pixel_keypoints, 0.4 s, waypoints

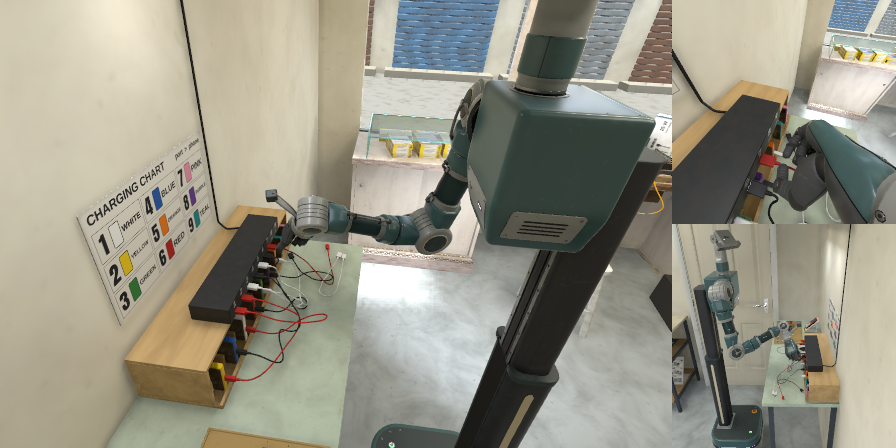R -151 61 998, -54 70 47, 17 -46 87, 2, tips 17 35 106, 18 60 108, 6 43 74, -10 41 66, -21 39 60. Base. Camera 731, 3 -84 -54

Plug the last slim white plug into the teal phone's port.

R471465528449516524453503541t499484500i498515500m500500500l500500500 B500500500
